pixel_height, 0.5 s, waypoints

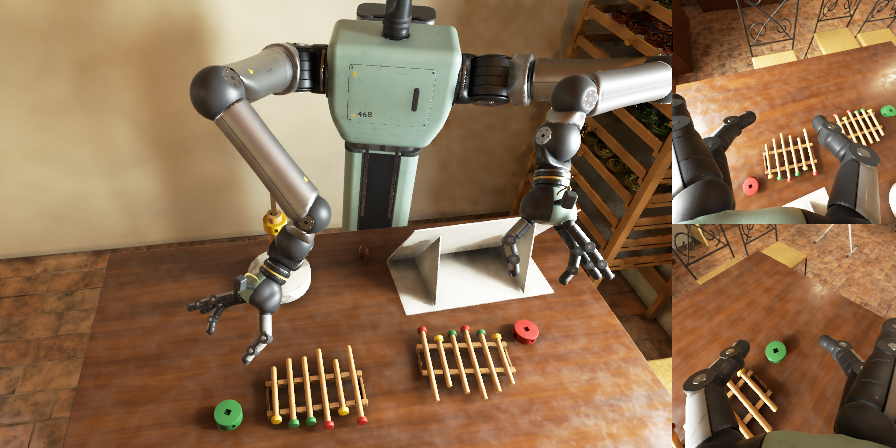R -191 831 551, -53 58 -62, -79 -6 61, 81, tips 0 -50 145, 23 103 129, 0 48 146, -23 102 129. L 368 635 570, -14 67 -72, -98 0 19, 66, tips 0 43 145, 23 -103 129, 0 -41 147, -23 -102 129. Base. Camera 1036, 1 68 73, 100 -2 0

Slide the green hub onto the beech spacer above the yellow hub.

R232392070500500500501t500500500i500500501m500500500r500500500 L539270402500500500501t500501500i500500500m500500500r500500500 B500500500
